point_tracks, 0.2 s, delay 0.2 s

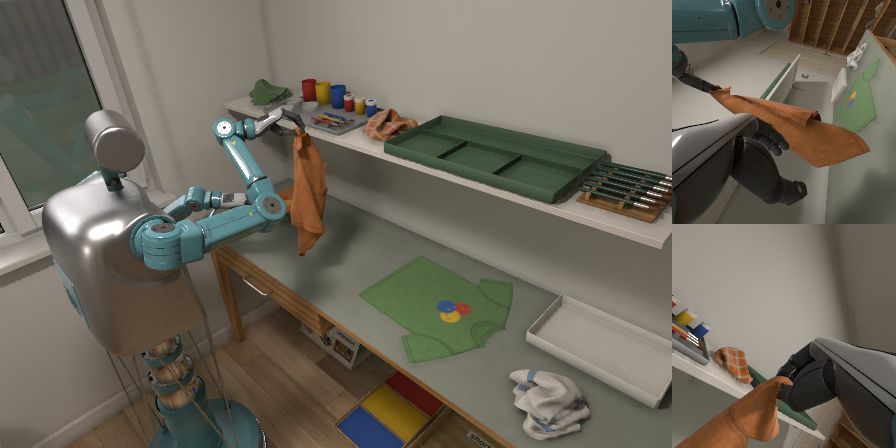R -116 -287 1424, 82 38 43, 53 -78 -33, 0, tips 13 46 121, 22 57 125, 3 57 124. L -274 -45 1636, 71 35 61, -70 38 61, 52, tips 15 -14 124, 21 -81 125, 4 -82 125. Base. Camera 1875, -9 -85 -52
0: (263.5, 112.2, 1.372)
1: (296.2, 133.4, 1.427)
2: (299.4, 127.9, 1.420)
3: (0.013, 0.046, 0.121)
4: (0.022, 0.057, 0.125)
5: (0.003, 0.057, 0.124)
10: (229.6, 197.5, 1.563)
11: (252.3, 214.3, 1.658)
12: (264.4, 206.3, 1.614)
13: (0.015, -0.014, 0.124)
14: (0.021, -0.081, 0.125)
15: (0.004, -0.082, 0.125)
base: (0.000, 0.000, 0.000)

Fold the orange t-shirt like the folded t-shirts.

0: (263.5, 112.1, 1.372)
1: (296.2, 133.3, 1.427)
2: (299.4, 127.9, 1.420)
3: (0.020, 0.076, 0.103)
4: (0.019, 0.031, 0.112)
5: (0.004, 0.045, 0.118)
10: (233.2, 202.2, 1.530)
11: (257.5, 214.7, 1.629)
12: (268.5, 211.1, 1.580)
13: (0.015, -0.015, 0.124)
14: (0.021, -0.079, 0.125)
15: (0.004, -0.078, 0.125)
